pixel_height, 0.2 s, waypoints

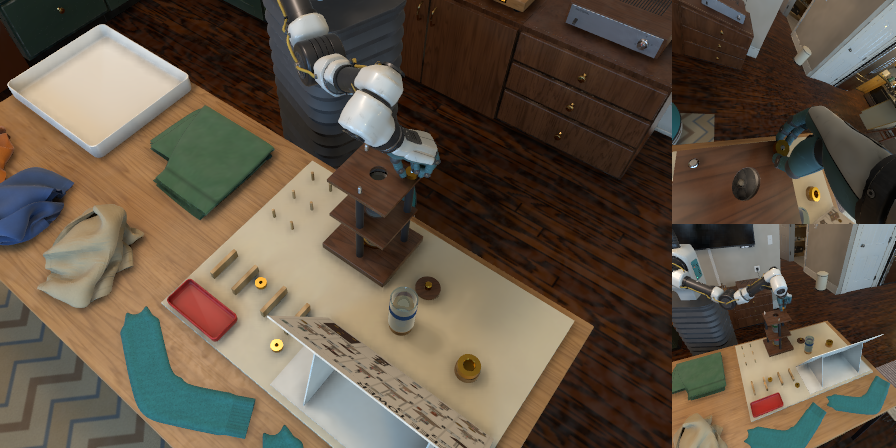R 123 911 750, 0 100 1, 97 0 26, 19, tips 15 31 124, 24 64 125, 5 66 125, -10 40 62, -21 40 56. Base. Camera 1199, -3 83 56, 100 3 0

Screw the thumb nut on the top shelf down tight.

R410170287499566501486t503528488i497485495m500487494r500500496l500500497 B499500500
